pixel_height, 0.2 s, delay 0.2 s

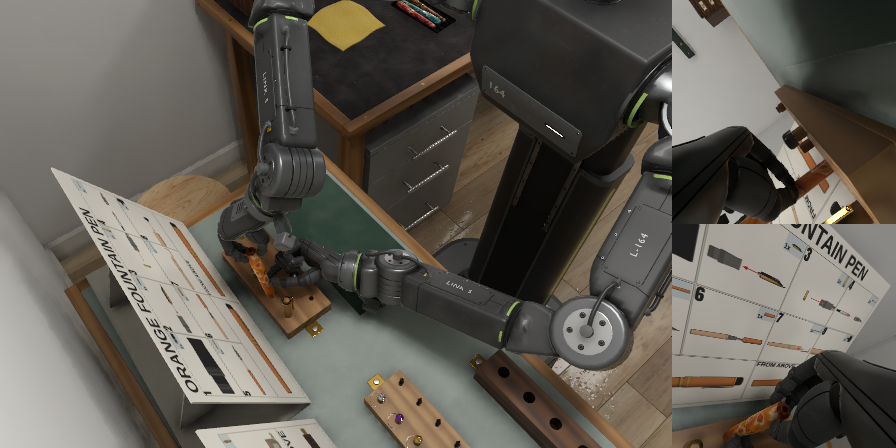R -124 765 490, 15 99 1, -98 15 9, 9, tips 8 27 104, 21 49 105, 4 49 105, -8 34 48, -18 34 44. L -99 849 496, -90 14 -40, 41 0 -91, 0, tips 13 -35 102, 14 -47 105, 6 -37 58, -9 -35 51, -18 -33 46. Base. Camera 917, 0 81 58, 100 0 0

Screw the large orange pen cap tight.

R251255148494453500506t503497500i500505500m500504500r500500501l500500500 L270280068500499500500t501496499i501505499m500500500r500500500l500500500 B500500500
